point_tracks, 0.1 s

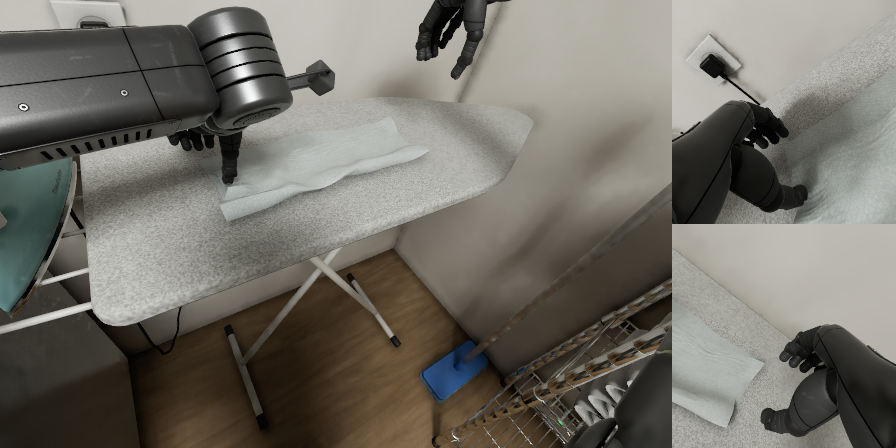R 172 -270 495, -16 68 71, -53 -67 52, 60, tips 15 9 124, 21 84 125, 4 85 125, -12 85 122, -28 87 109. L -176 -97 440, -26 56 79, 56 75 -34, 61, tips 15 -9 124, 21 -85 126, 4 -84 125, -12 -85 121, -27 -87 109. Camera 1178, 15 -69 -71
0: (474.8, -34.6, 0.410)
1: (457.3, 69.3, 0.474)
2: (422.5, 50.7, 0.516)
3: (0.015, 0.009, 0.124)
4: (0.021, 0.084, 0.125)
5: (0.004, 0.085, 0.125)
6: (-0.012, 0.085, 0.122)
7: (-0.028, 0.087, 0.109)
10: (209.9, 81.1, 0.346)
11: (227.2, 176.3, 0.427)
12: (203.7, 139.1, 0.454)
13: (0.015, -0.009, 0.124)
14: (0.021, -0.085, 0.126)
15: (0.004, -0.084, 0.125)
16: (-0.012, -0.085, 0.121)
17: (-0.027, -0.087, 0.109)

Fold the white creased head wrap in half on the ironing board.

0: (474.9, -34.2, 0.410)
1: (457.6, 69.6, 0.475)
2: (422.5, 50.8, 0.517)
4: (0.020, 0.085, 0.125)
10: (205.8, 80.1, 0.353)
11: (223.6, 173.9, 0.434)
12: (200.5, 137.5, 0.461)
14: (0.021, -0.085, 0.125)
15: (0.004, -0.085, 0.125)
16: (-0.012, -0.084, 0.122)
